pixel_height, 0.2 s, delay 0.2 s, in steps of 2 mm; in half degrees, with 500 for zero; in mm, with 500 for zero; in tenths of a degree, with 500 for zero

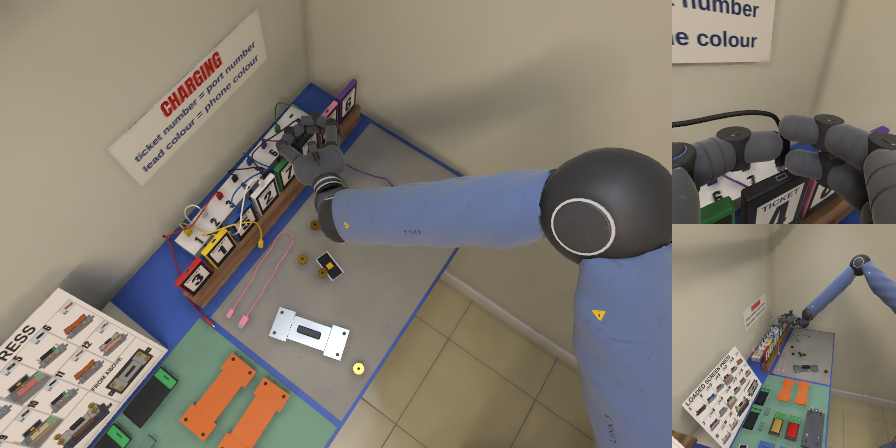R -67 859 571, -30 21 93, 94 -8 32, 0, tips 0 -13 158, 15 5 161, -15 12 160. Base. Camera 1880, 1 94 35, 100 -1 0

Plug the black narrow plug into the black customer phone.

R302122511512515500500t500506497i500494496m500494496 B500500500
